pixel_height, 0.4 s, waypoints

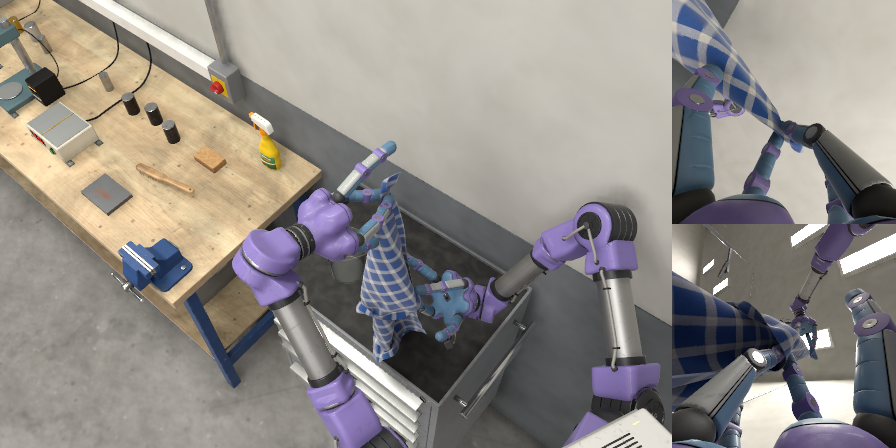R 95 1271 722, -66 -70 -26, 66 -71 24, 0, tips 0 -8 181, 115 0 177, -1 8 183, -115 0 177. L 13 930 733, 74 25 63, -66 5 75, 1, tips 0 9 181, 116 0 177, -1 -11 183, -116 0 177. Camera 1640, -6 81 59, 100 7 0

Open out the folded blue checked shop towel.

R422288376512468494500t500518489i501500499m501474485r500500500 L379198710500500500499t500483490i500500500m501527484r499500500
